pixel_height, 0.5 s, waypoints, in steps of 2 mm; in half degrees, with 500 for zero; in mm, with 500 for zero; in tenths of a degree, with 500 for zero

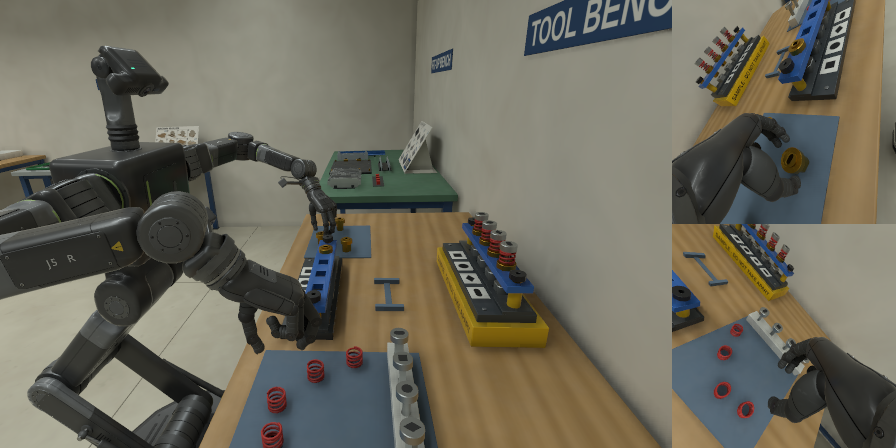R -94 338 439, 0 100 0, 97 0 22, 44, tips 15 17 124, 24 76 125, 7 76 125, -10 41 67, -21 40 59. L -68 460 1187, 0 100 0, -64 0 77, 52, tips 15 -13 124, 24 -80 125, 6 -80 125, -9 -40 66, -21 -39 60. Base. Camera 1359, -1 35 94, 100 4 0

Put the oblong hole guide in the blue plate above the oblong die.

R279340510500500500501t500500500i500500500m500500500r500500500l500500499 L321234441500500500501t500500500i500500500m500500500r500499499l501500500 B500500500
